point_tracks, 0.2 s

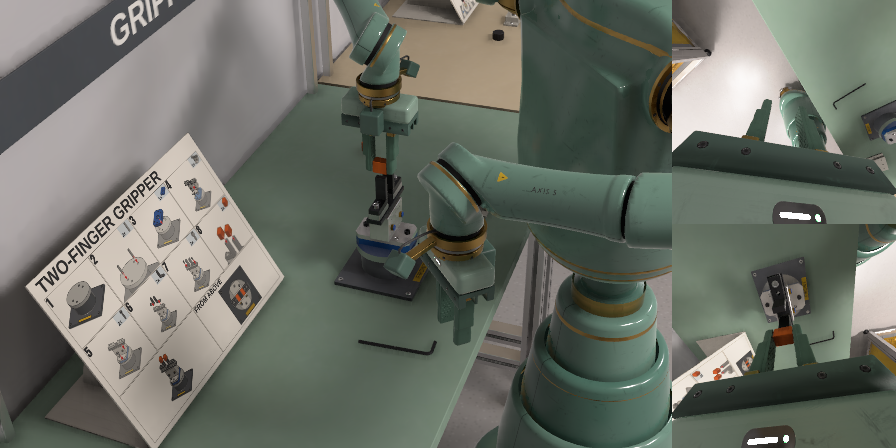R 72 -97 1598, 5 81 58, 92 19 -35, 24. L 147 124 1242, 5 81 58, -35 -53 77, 34. Base. Camera 1923, -6 -81 -58
0: (378.3, 96.1, 1.528)
1: (367.3, 160.1, 1.606)
2: (393.2, 164.9, 1.591)
10: (455.4, 245.3, 1.173)
11: (443.5, 309.5, 1.263)
12: (462.8, 336.1, 1.221)
base: (0.000, 0.000, 0.000)

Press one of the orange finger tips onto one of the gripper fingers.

0: (378.2, 97.5, 1.529)
1: (374.3, 162.7, 1.602)
2: (386.0, 164.8, 1.595)
10: (455.3, 245.4, 1.173)
11: (443.4, 309.6, 1.263)
12: (462.8, 336.2, 1.221)
